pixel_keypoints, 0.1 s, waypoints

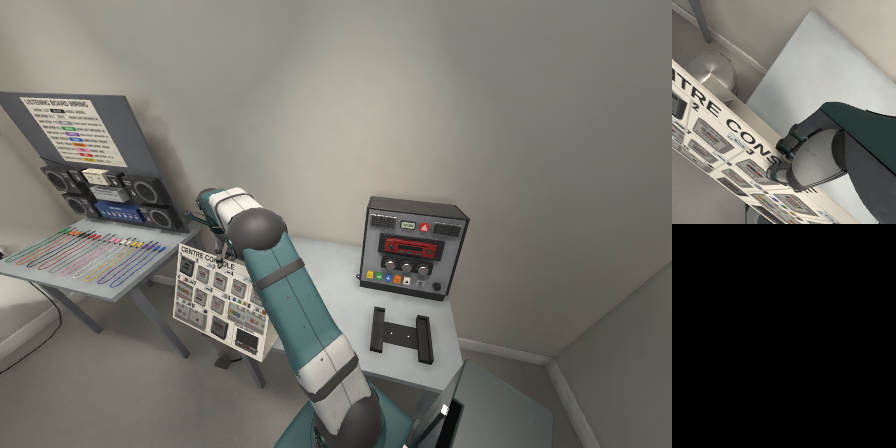R -388 137 768, -23 97 1, 30 6 95, 2, tips 15 38 125, 22 56 125, 4 54 126. Base. Head -50 36. Camera 808, 0 -81 -58

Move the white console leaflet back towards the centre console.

R392505487383557493386557481t503527488i498483492m501488494 B500500500 E499500
